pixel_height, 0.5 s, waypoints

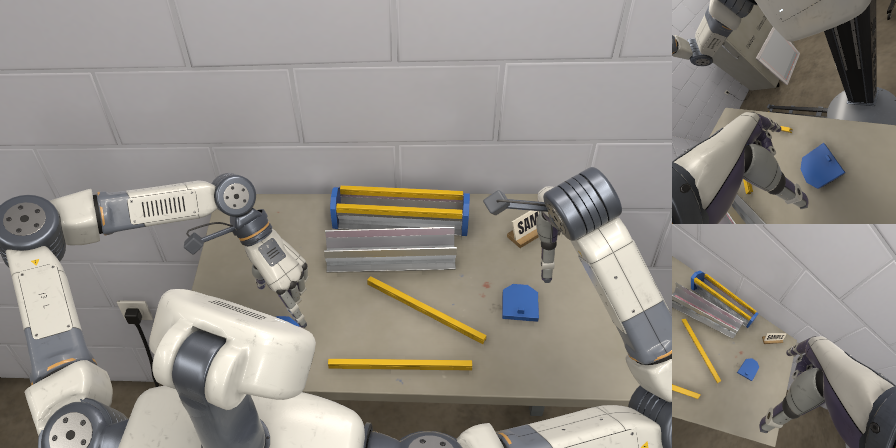R 251 856 734, 0 100 0, 16 0 99, 72, tips 15 -12 123, 16 105 124, 6 44 74, -10 40 66, -22 39 60. L -181 1047 793, 1 100 3, -67 -2 74, 72, tips 15 12 123, 15 -105 124, 6 -43 75, -10 -40 66, -21 -39 60. Camera 1155, -6 73 68, 100 8 0

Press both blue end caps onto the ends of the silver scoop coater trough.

R545243299500500500499t500500500i500500500m500500501r499500501l501500500 L276299103497495501501t500500500i500500501m500499500r500500501l500500500
